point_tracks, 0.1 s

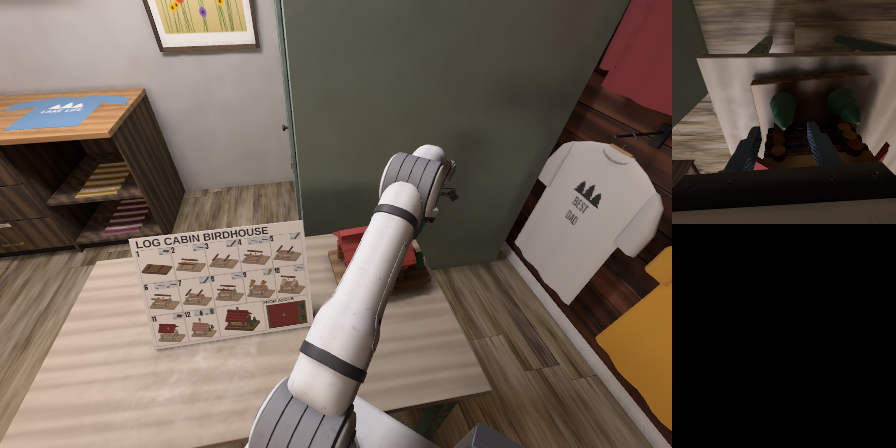R 236 16 997, -24 76 61, 24 65 -72, 55. Base. Head -59 42. Camera 793, 0 -74 -67
0: (423.5, 198.0, 0.924)
1: (403.6, 220.4, 1.024)
2: (413.2, 235.9, 0.970)
base: (0.000, 0.000, 0.000)
head: (-1.035, 0.735)

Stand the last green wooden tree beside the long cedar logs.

0: (427.4, 181.5, 0.885)
1: (406.3, 206.6, 0.985)
2: (416.5, 221.9, 0.931)
